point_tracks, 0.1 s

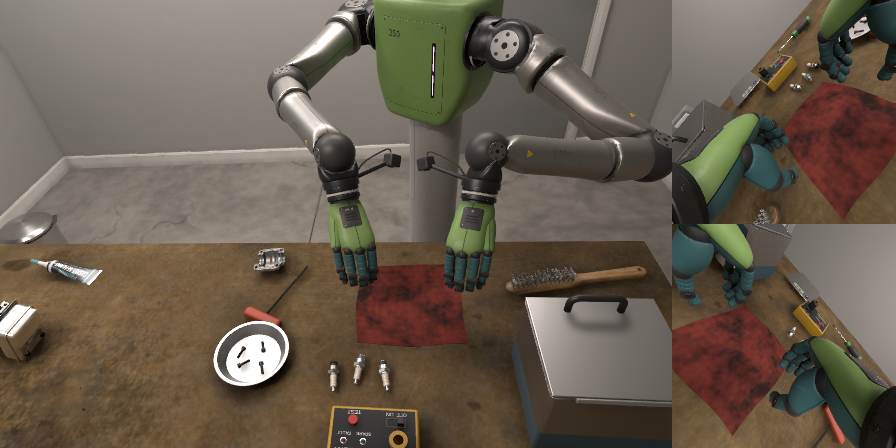R 53 83 856, 10 76 64, 20 62 -76, 39, tips 15 20 124, 21 74 125, 4 74 126, -12 75 122, -28 77 109. L 223 88 829, 10 77 63, 39 -62 68, 39, tips 15 -20 124, 21 -74 126, 4 -74 125, -12 -75 122, -28 -77 109. Camera 1611, -10 -77 -64
0: (358.7, 218.2, 0.779)
1: (359.3, 256.1, 0.879)
2: (366.9, 277.8, 0.834)
3: (0.015, 0.020, 0.124)
4: (0.021, 0.074, 0.125)
5: (0.004, 0.074, 0.126)
6: (-0.012, 0.075, 0.122)
7: (-0.028, 0.077, 0.109)
10: (461.5, 220.9, 0.753)
11: (459.8, 260.4, 0.849)
12: (453.1, 282.6, 0.809)
13: (0.015, -0.020, 0.124)
14: (0.021, -0.074, 0.126)
15: (0.004, -0.074, 0.125)
16: (-0.012, -0.075, 0.122)
17: (-0.028, -0.077, 0.109)

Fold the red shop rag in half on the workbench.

0: (365.5, 231.6, 0.791)
1: (365.0, 267.4, 0.891)
2: (373.3, 289.6, 0.846)
3: (0.015, 0.019, 0.124)
5: (0.004, 0.074, 0.125)
7: (-0.027, 0.076, 0.109)
10: (458.3, 229.3, 0.767)
11: (457.0, 267.2, 0.863)
12: (450.2, 289.6, 0.823)
13: (0.015, -0.019, 0.124)
17: (-0.027, -0.076, 0.109)
